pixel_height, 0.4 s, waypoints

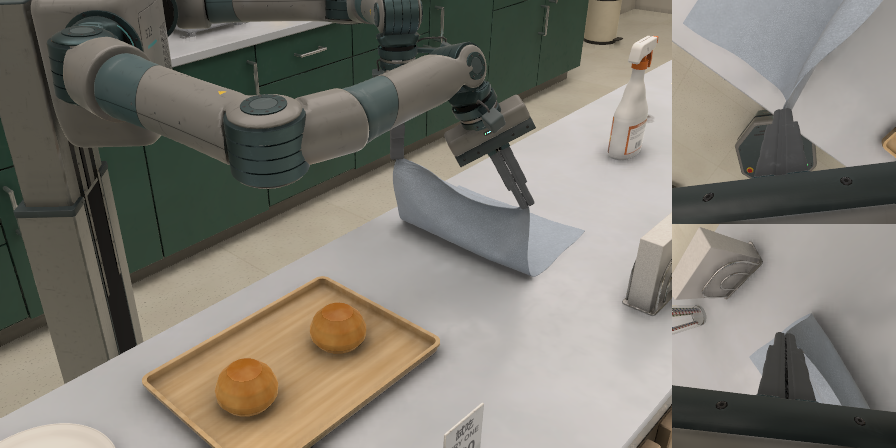R 293 549 1045, 48 88 3, -88 48 -1, 0. L 96 542 1235, 0 100 0, 2 0 -100, 0. Camera 703, -2 49 87, 100 4 0

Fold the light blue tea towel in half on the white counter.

R533193154500500500499 L403146161499500500500
